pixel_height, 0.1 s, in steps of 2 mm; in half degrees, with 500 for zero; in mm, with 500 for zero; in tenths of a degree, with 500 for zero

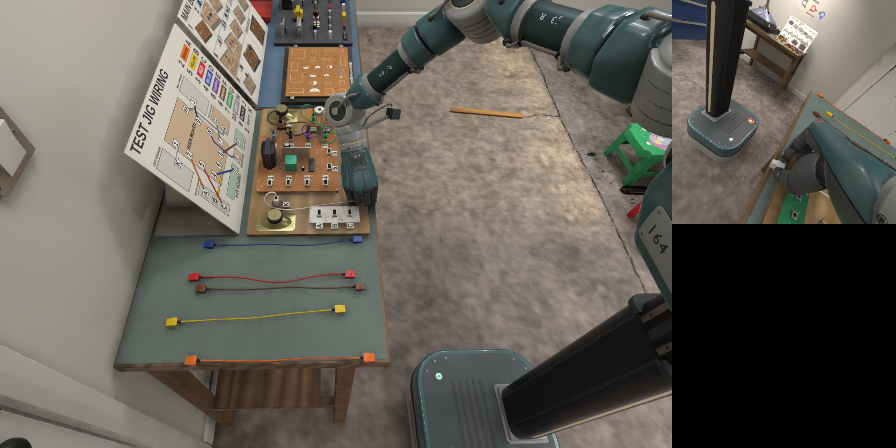R 93 753 592, 18 98 -4, 15 -7 -99, 0, tips 16 39 124, 16 54 125, 7 44 69, -10 41 61, -22 40 55. Base. Camera 1550, 1 82 57, 100 -1 0

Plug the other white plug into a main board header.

R370199400t499504499i500496499m500500501r500500500l500500500
